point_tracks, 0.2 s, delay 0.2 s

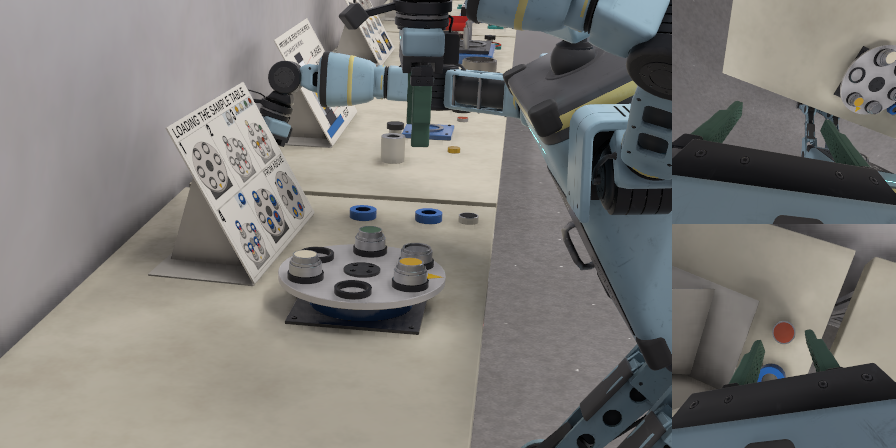R -172 -112 2363, -33 93 16, -37 -29 89, 57. L 99 -120 1364, -2 95 31, 2 -31 95, 110. Base. Camera 688, 2 -95 -31
0: (272.0, 116.4, 2.343)
1: (259.1, 174.6, 2.329)
2: (248.0, 165.6, 2.397)
10: (420.7, 25.1, 1.327)
11: (413.9, 112.8, 1.426)
12: (419.4, 136.7, 1.302)
base: (0.000, 0.000, 0.000)

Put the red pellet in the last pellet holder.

0: (268.0, 118.5, 2.343)
1: (254.7, 176.7, 2.329)
2: (243.8, 167.3, 2.397)
10: (421.2, 24.8, 1.327)
11: (414.3, 112.5, 1.426)
12: (419.9, 136.5, 1.302)
